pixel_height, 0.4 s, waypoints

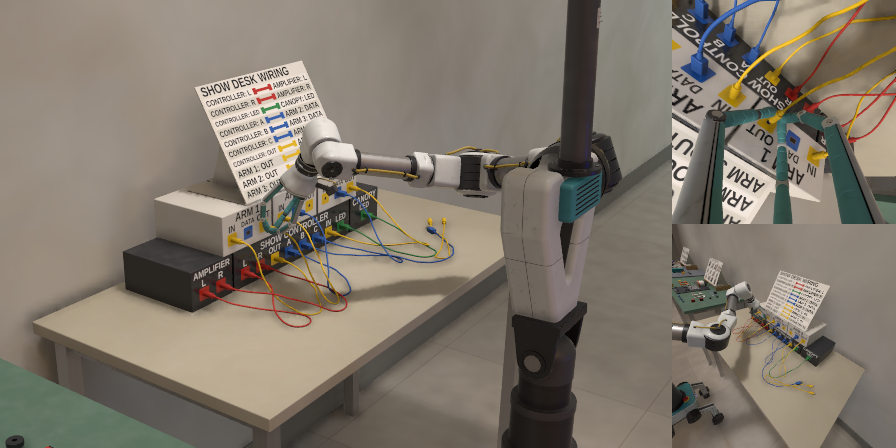R -148 805 2110, -42 86 30, -44 10 -89, 7, tips 0 -19 197, -2 1 197, -8 0 200. Base. Camera 940, 0 35 94, 100 -1 0

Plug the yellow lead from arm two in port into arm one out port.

R268228136500500500518t500518494i478485487m533485483 B500500500
